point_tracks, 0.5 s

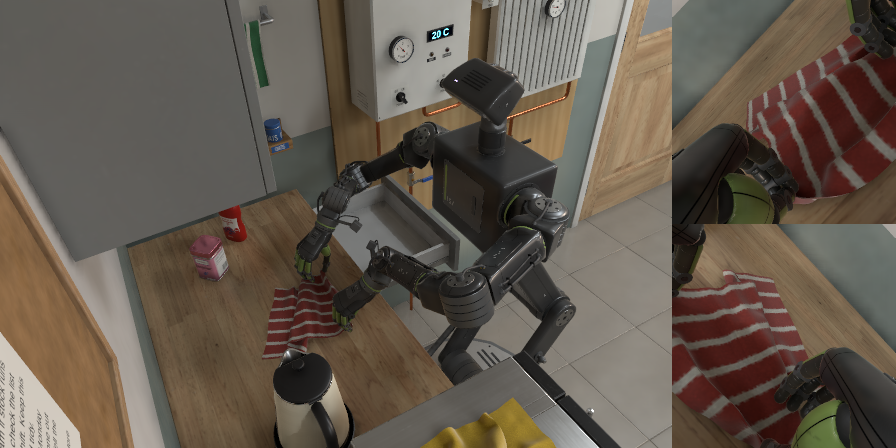R -52 141 1506, 9 78 62, -75 46 -48, 34, tips 15 22 124, 21 71 126, 4 72 125, -13 70 121, -27 72 110. L 32 253 1382, 4 79 62, 98 -15 13, 0, tips 15 -49 120, 20 -55 125, 4 -51 123, -13 -49 122, -28 -51 109. Base. Camera 2002, -9 -78 -62
0: (312.2, 240.2, 1.432)
1: (324.1, 267.3, 1.519)
2: (309.6, 276.8, 1.493)
3: (0.015, 0.022, 0.124)
4: (0.021, 0.071, 0.126)
5: (0.004, 0.072, 0.125)
6: (-0.013, 0.070, 0.121)
7: (-0.027, 0.072, 0.110)
10: (346.1, 286.3, 1.308)
11: (351.0, 318.0, 1.384)
12: (343.6, 319.3, 1.381)
13: (0.015, -0.049, 0.120)
14: (0.020, -0.055, 0.125)
15: (0.004, -0.051, 0.123)
16: (-0.013, -0.049, 0.122)
17: (-0.028, -0.051, 0.109)
base: (0.000, 0.000, 0.000)

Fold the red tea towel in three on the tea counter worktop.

0: (313.0, 236.0, 1.425)
1: (324.8, 263.5, 1.512)
2: (310.5, 272.9, 1.486)
3: (0.015, 0.023, 0.124)
5: (0.004, 0.071, 0.125)
6: (-0.013, 0.071, 0.121)
7: (-0.027, 0.073, 0.109)
10: (346.2, 286.3, 1.308)
11: (351.0, 317.9, 1.384)
12: (343.6, 319.3, 1.381)
13: (0.018, -0.062, 0.114)
14: (0.020, -0.041, 0.119)
15: (0.004, -0.049, 0.122)
17: (-0.027, -0.051, 0.109)
